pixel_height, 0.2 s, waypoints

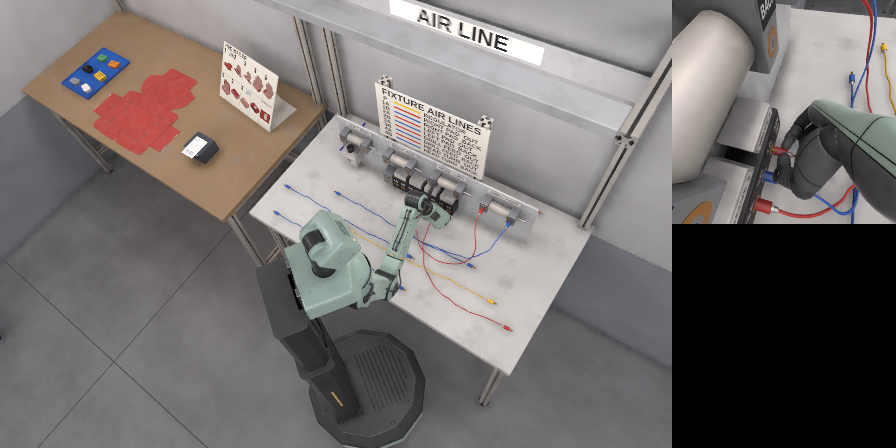R 151 1878 1117, -1 79 62, 67 46 -58, 0, tips 22 42 129, 25 67 131, 8 54 76, -13 52 67. Base. Camera 1925, -13 86 50, 99 15 0

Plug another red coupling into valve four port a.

R438209047t504524486i505477484m500500499r500500501 B500500500
